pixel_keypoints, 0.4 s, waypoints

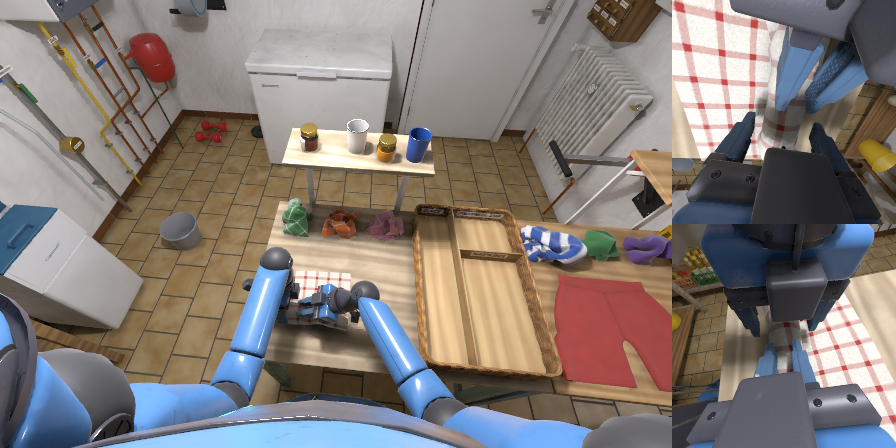R -98 251 864, -76 31 57, 10 -81 58, 23. L -150 249 879, -2 70 72, -10 71 -69, 78. Base. Head 6 54. Camera 918, 0 -58 -81

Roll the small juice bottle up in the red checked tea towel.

R497615500465633504467616498 L441611471446652509452602484 B500500500
